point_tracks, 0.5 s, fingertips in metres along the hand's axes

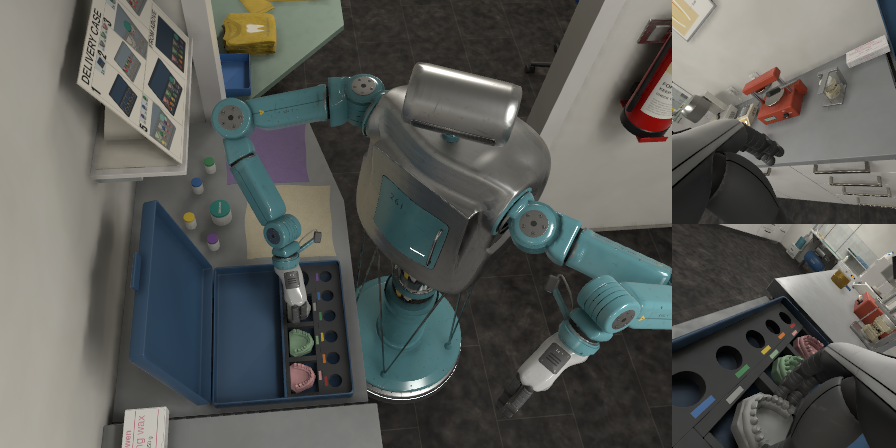R -97 206 1536, -4 54 84, 19 83 -52, 51, tips 15 10 124, 21 74 125, 4 78 125. L 326 279 1065, -4 54 84, 71 -58 40, 96, tips 15 12 123, 21 -106 124, 4 -106 125. Base. Camera 1454, 4 -54 -84
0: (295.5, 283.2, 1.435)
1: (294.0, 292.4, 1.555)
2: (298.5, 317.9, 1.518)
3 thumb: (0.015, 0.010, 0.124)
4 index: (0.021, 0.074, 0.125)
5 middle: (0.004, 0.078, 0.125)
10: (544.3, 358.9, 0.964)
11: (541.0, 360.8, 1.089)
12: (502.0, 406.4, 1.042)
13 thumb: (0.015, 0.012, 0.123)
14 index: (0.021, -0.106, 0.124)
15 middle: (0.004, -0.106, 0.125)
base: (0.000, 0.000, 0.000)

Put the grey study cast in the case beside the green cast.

0: (295.5, 284.4, 1.439)
1: (294.4, 296.0, 1.555)
2: (297.9, 316.2, 1.525)
3 thumb: (0.017, 0.037, 0.120)
4 index: (0.020, 0.056, 0.121)
5 middle: (0.004, 0.068, 0.123)
10: (544.4, 358.9, 0.964)
11: (541.0, 360.8, 1.089)
12: (502.0, 406.4, 1.042)
